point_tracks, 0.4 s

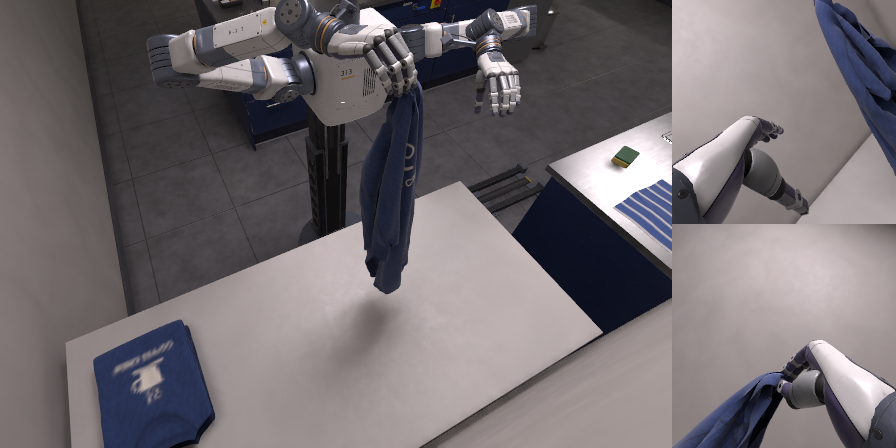R 115 -237 617, 60 76 25, 51 -13 -85, 0, tips 17 48 121, 17 62 126, 4 55 124, -12 51 122, -28 53 109. L 373 -280 895, 2 94 33, -3 -33 94, 96, tips 15 12 123, 21 -106 124, 4 -106 125, -13 -107 122, -28 -104 102. Base. Camera 1183, 0 -59 -81
0: (361.5, 20.5, 0.587)
1: (398.9, 86.3, 0.626)
2: (406.8, 81.0, 0.609)
3: (0.017, 0.048, 0.121)
4: (0.017, 0.062, 0.126)
5: (0.004, 0.055, 0.124)
6: (-0.012, 0.051, 0.122)
7: (-0.028, 0.053, 0.109)
10: (492.0, 56.2, 0.855)
11: (476.8, 108.7, 0.950)
12: (496.7, 110.3, 0.840)
13: (0.015, 0.012, 0.123)
14: (0.021, -0.106, 0.124)
15: (0.004, -0.106, 0.125)
16: (-0.013, -0.107, 0.122)
17: (-0.028, -0.104, 0.102)
base: (0.000, 0.000, 0.000)

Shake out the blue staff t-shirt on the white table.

0: (362.2, 22.7, 0.584)
1: (400.4, 88.1, 0.623)
2: (407.4, 83.5, 0.605)
3: (0.020, 0.073, 0.106)
4: (0.020, 0.037, 0.116)
5: (0.004, 0.048, 0.121)
10: (491.9, 56.1, 0.855)
11: (476.7, 108.6, 0.950)
12: (496.7, 110.2, 0.840)
